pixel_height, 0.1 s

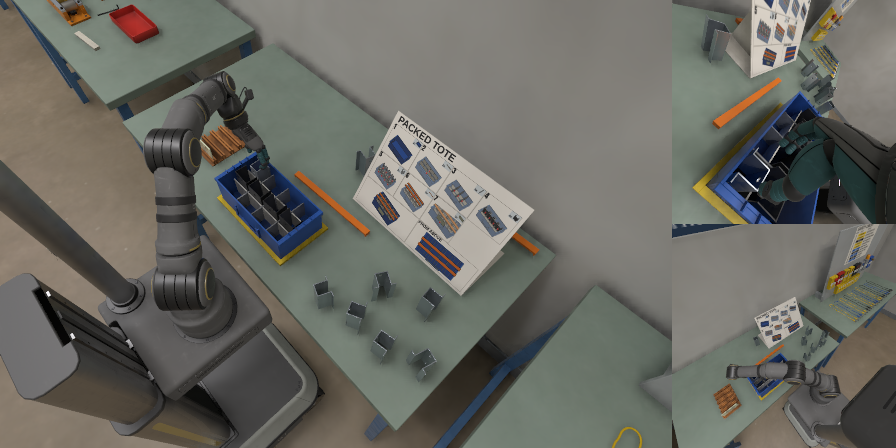R -219 889 769, -8 99 8, 68 12 -73, 51, tips 12 7 104, 18 72 105, 3 71 105. Base. Camera 1031, 0 85 52, 100 0 0

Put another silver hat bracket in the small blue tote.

R259163149500504500501t500500500i500500500m500501500 B500500500
